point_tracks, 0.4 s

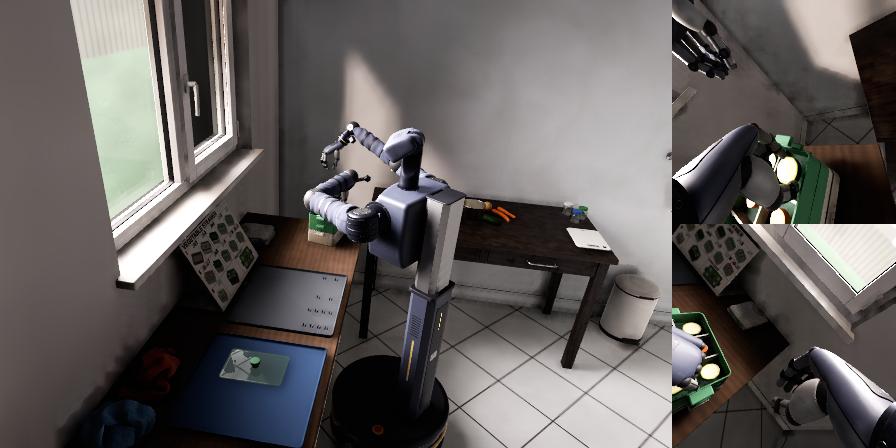R -28 -288 2391, -5 89 45, -99 2 -16, 14, tips 15 32 125, 21 61 125, 4 61 126, -12 62 122, -28 63 109. L 22 -96 2327, -8 87 49, 41 48 -78, 21, tips 15 -22 124, 15 -71 125, 6 -45 63, -10 -43 56, -22 -42 51. Base. Camera 1119, 5 -89 -45
0: (330.7, 143.3, 2.337)
1: (332.8, 166.2, 2.394)
2: (326.2, 166.2, 2.388)
3: (0.015, 0.032, 0.125)
4: (0.021, 0.061, 0.125)
5: (0.004, 0.061, 0.126)
6: (-0.012, 0.062, 0.122)
7: (-0.028, 0.063, 0.109)
10: (341.5, 181.4, 2.268)
11: (341.2, 205.5, 2.311)
12: (337.7, 201.7, 2.343)
13: (0.015, -0.022, 0.124)
14: (0.015, -0.071, 0.125)
15: (0.006, -0.045, 0.063)
16: (-0.010, -0.043, 0.056)
17: (-0.022, -0.042, 0.051)
base: (0.000, 0.000, 0.000)

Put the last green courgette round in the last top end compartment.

0: (330.7, 143.2, 2.336)
1: (332.8, 166.1, 2.394)
2: (326.3, 166.2, 2.388)
3: (0.015, 0.033, 0.124)
6: (-0.012, 0.061, 0.122)
10: (341.1, 184.0, 2.273)
11: (340.3, 207.2, 2.322)
12: (338.0, 204.9, 2.343)
13: (0.016, -0.038, 0.121)
14: (0.017, -0.055, 0.121)
15: (0.006, -0.044, 0.063)
16: (-0.010, -0.042, 0.056)
17: (-0.021, -0.041, 0.051)
